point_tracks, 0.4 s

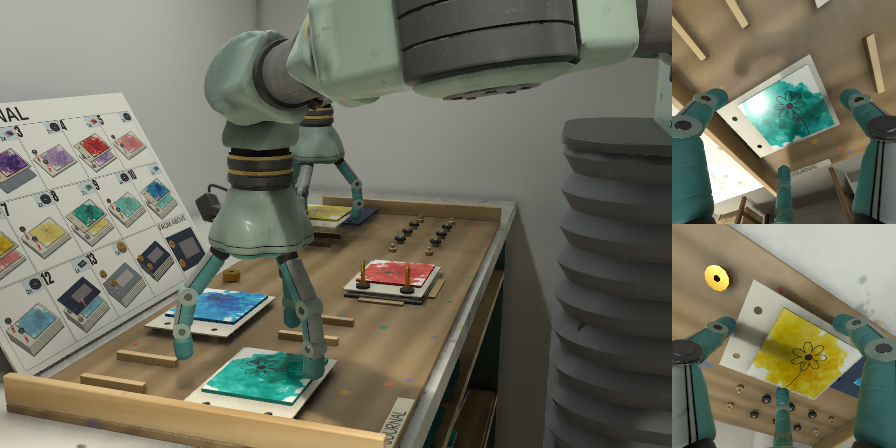R -33 -18 1221, 0 97 24, 32 -23 92, 115, tips 0 -65 148, 58 31 147, -58 31 147. L -69 110 688, -1 98 22, 31 -20 93, 130, tips 0 73 147, 63 -36 147, -63 -36 147. Base. Camera 325, 0 -97 -23
0: (314.7, 141.5, 1.193)
1: (301.2, 221.7, 1.160)
2: (328.5, 204.4, 1.283)
3: (0.000, -0.065, 0.148)
4: (0.058, 0.031, 0.147)
5: (-0.058, 0.031, 0.147)
10: (260.5, 215.2, 0.662)
11: (291.8, 313.5, 0.758)
12: (226.8, 369.7, 0.619)
13: (0.000, 0.073, 0.147)
14: (0.063, -0.036, 0.147)
15: (-0.063, -0.036, 0.147)
base: (0.000, 0.000, 0.000)

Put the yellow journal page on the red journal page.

0: (337.1, 130.6, 1.108)
1: (325.0, 215.7, 1.082)
2: (349.0, 199.6, 1.192)
3: (0.000, -0.058, 0.148)
4: (0.041, 0.026, 0.148)
5: (-0.040, 0.026, 0.148)
10: (260.6, 215.2, 0.662)
11: (291.9, 313.5, 0.758)
12: (226.9, 369.9, 0.619)
15: (-0.063, -0.037, 0.147)
